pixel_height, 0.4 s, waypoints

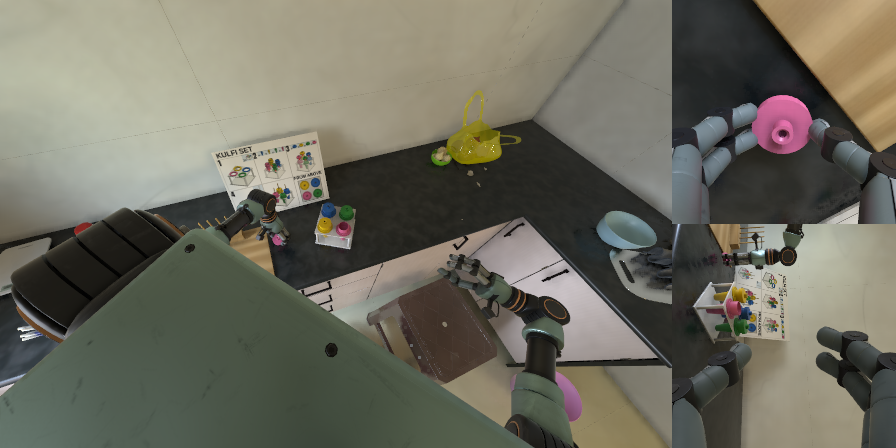R 312 586 236, -85 0 53, 0 -100 0, 52, tips 0 -35 146, 12 34 147, -12 34 147. L -238 800 450, 0 100 0, -89 0 45, 40, tips 0 28 145, 12 -28 146, -12 -28 146. Base. Head 32 57. Camera 837, 0 84 54, 100 0 0

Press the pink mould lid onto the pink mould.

R448266251500500500501t500500500i500500500m500500500 L296221150500448500485t500483495i500514497m500514496 B500500500
